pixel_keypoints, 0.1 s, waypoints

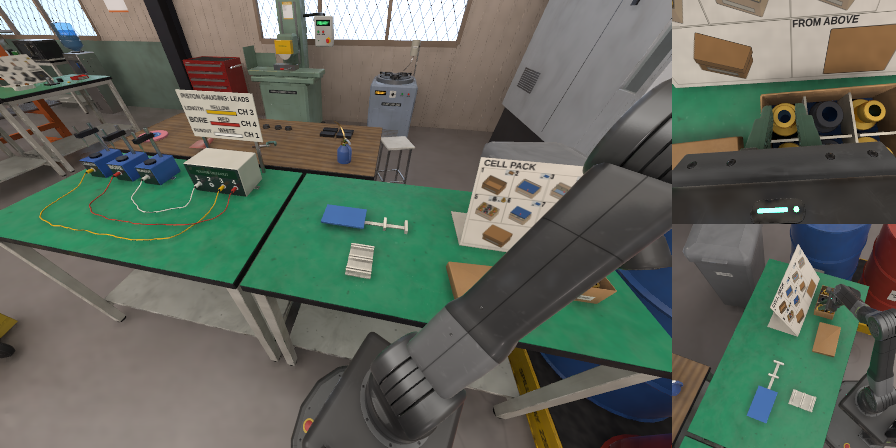R 617 93 662, 11 18 98, 98 12 -14, 26. Base. Camera 602, 0 -73 -68

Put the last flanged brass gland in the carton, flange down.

R744544504702546501710547506 B500500500
